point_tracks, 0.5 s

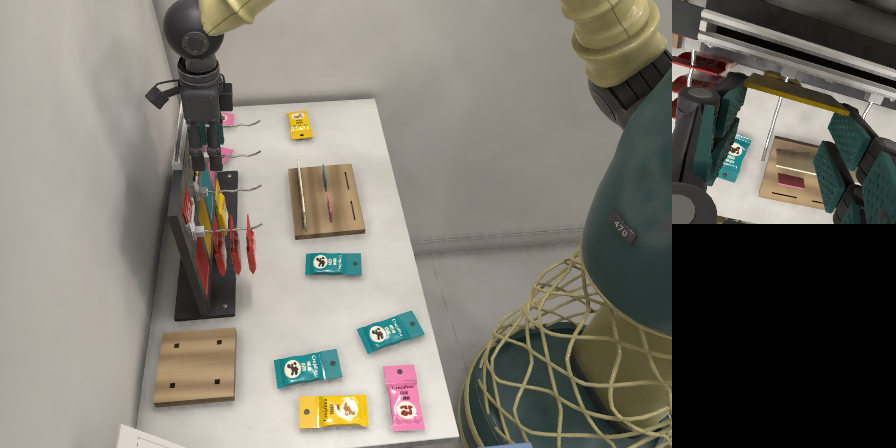R -227 -133 971, -8 66 75, -10 -75 65, 59. Base. Camera 951, 0 -66 -75
0: (200.6, 91.6, 0.882)
1: (206.1, 163.3, 0.945)
2: (208.4, 133.9, 0.997)
base: (0.000, 0.000, 0.000)

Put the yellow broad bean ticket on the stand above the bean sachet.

0: (195.9, 98.5, 0.892)
1: (200.0, 168.3, 0.956)
2: (202.5, 140.8, 1.005)
